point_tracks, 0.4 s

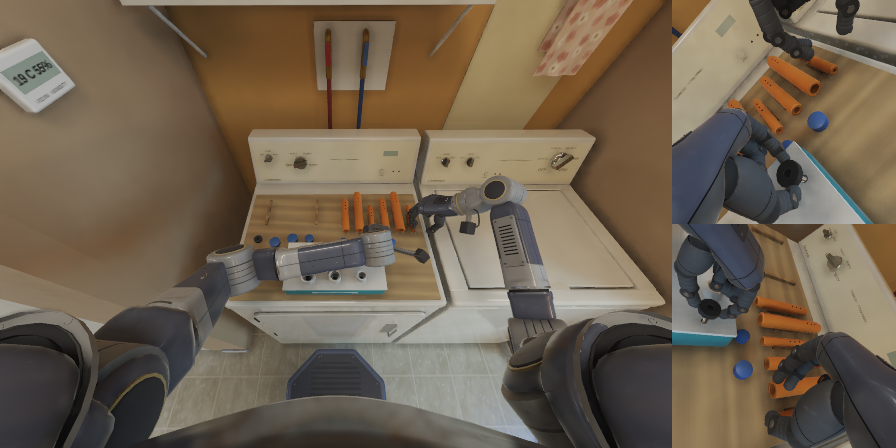R 264 9 690, 1 58 82, -82 -47 34, 28, tips 14 25 124, 23 68 125, 7 69 126, -10 40 66, -22 39 59. L 130 81 693, 1 57 82, -26 79 -55, 13, tips 13 -28 124, 15 -66 125, 7 -45 62, -10 -43 56, -22 -42 50. Base. Head 0 55. Camera 1627, 0 -57 -82
0: (434.8, 200.2, 0.592)
1: (428.4, 229.6, 0.682)
2: (413.5, 222.2, 0.698)
3: (0.014, 0.025, 0.124)
4: (0.023, 0.068, 0.125)
5: (0.007, 0.069, 0.126)
6: (-0.010, 0.040, 0.066)
7: (-0.022, 0.039, 0.059)
10: (383.6, 227.7, 0.595)
11: (376.1, 253.9, 0.684)
12: (377.7, 244.7, 0.702)
13: (0.013, -0.028, 0.124)
14: (0.015, -0.066, 0.125)
15: (0.007, -0.045, 0.062)
16: (-0.010, -0.043, 0.056)
17: (-0.022, -0.042, 0.050)
base: (0.000, 0.000, 0.000)
head: (0.000, 0.959)

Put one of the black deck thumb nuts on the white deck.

0: (434.7, 200.2, 0.592)
1: (428.4, 229.6, 0.682)
2: (413.5, 222.2, 0.698)
7: (-0.021, 0.040, 0.058)
10: (382.9, 229.9, 0.604)
11: (375.9, 253.6, 0.697)
12: (376.9, 248.1, 0.708)
13: (0.015, -0.039, 0.121)
14: (0.017, -0.056, 0.122)
head: (-0.002, 0.959)
